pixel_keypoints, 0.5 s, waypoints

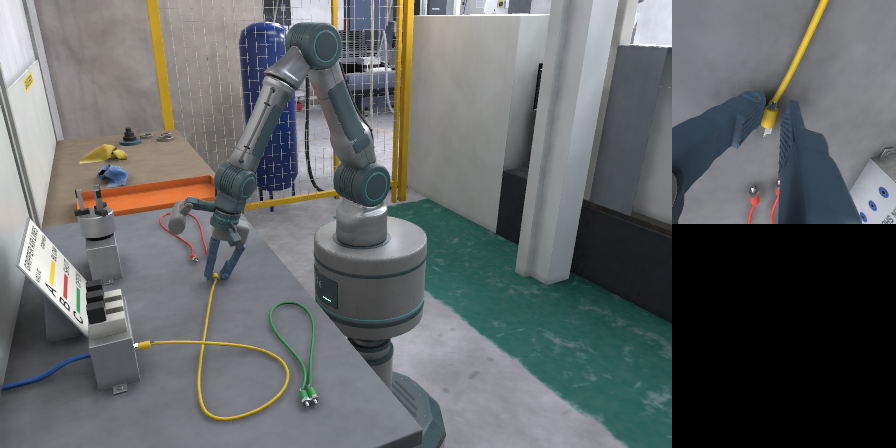R -311 124 1278, -30 90 30, -92 -19 -35, 20. Base. Camera 618, -1 -93 -38

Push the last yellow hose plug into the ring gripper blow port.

R388516505381581502373580507 B500500500
